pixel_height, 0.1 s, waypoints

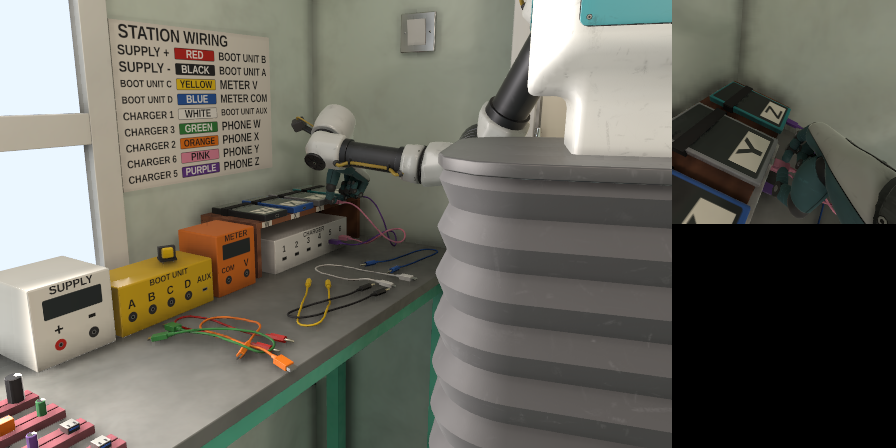R 1 249 1252, -22 96 16, 56 -1 83, 2, tips 18 34 105, 19 57 108, 6 45 63, -10 43 56, -22 42 51. Base. Camera 361, 0 23 97, 100 0 0

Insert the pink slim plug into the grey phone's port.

R335204113500500500499t502512494i503488494m500500501r500500500l501499502 B500500500
